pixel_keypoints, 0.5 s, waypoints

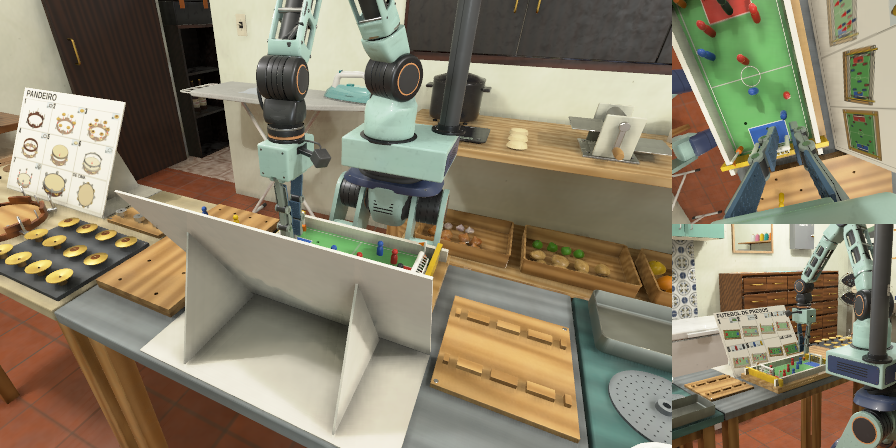R -88 9 731, -1 87 50, -43 45 -79, 22. Base. Camera 1296, 1 -86 -50

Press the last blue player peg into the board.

R383382627398453618383467616 B500500500
